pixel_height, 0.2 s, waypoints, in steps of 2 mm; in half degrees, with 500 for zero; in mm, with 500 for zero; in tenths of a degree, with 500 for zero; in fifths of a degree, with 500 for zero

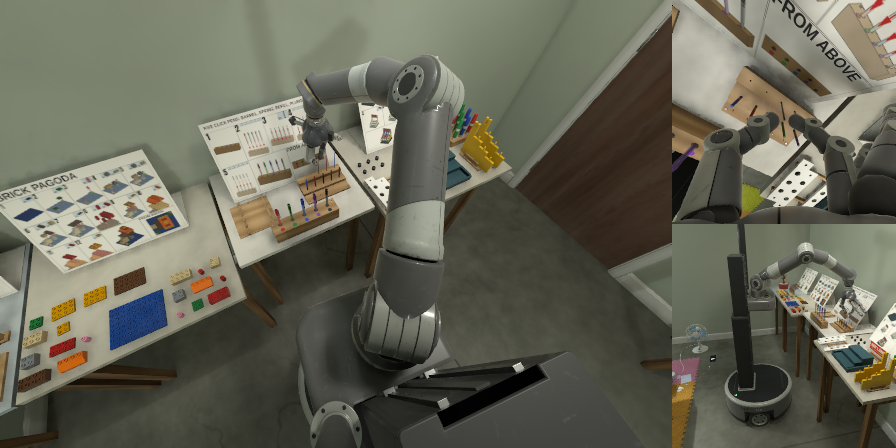R -70 703 739, -3 99 10, 47 -7 88, 12, tips 0 -19 176, 30 124 157, 0 16 178, -30 122 159. Base. Head -20 58. Camera 1611, 0 85 53, 100 0 0

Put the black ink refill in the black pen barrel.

R317157451500500500501t500500500i500499501m500499500r500503497 B500500500
